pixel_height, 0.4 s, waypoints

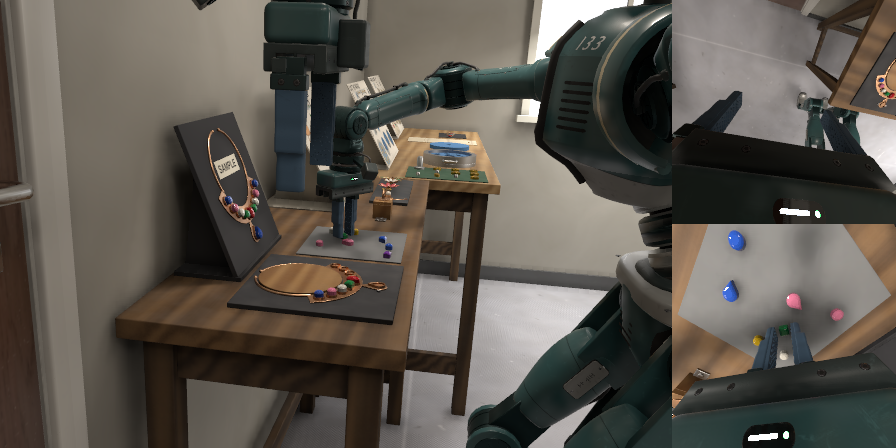R 28 329 1154, 1 100 0, -73 1 -68, 20. L -20 86 502, 0 100 0, 16 0 99, 110. Base. Camera 349, 1 26 96, 100 -4 0

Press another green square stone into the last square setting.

R343228023500500500487
